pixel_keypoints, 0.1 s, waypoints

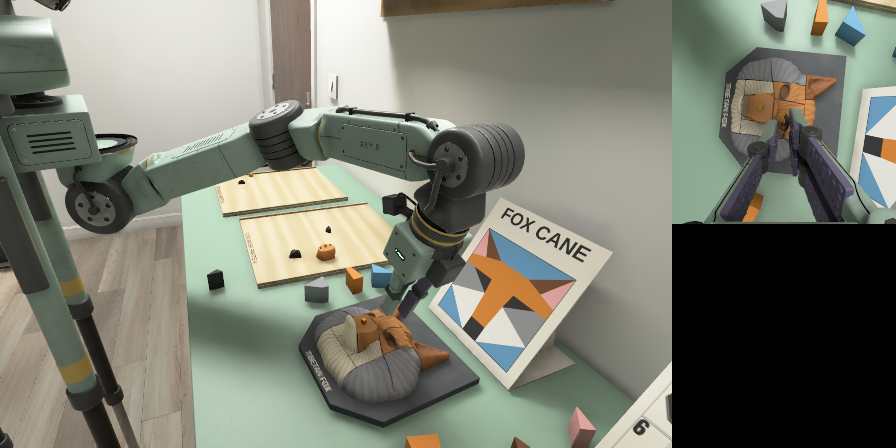R 85 111 531, -20 71 68, 85 -22 48, 11. Base. Camera 1311, 2 -89 -45

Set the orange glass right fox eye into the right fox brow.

R590568488554649497569640490 B499499500
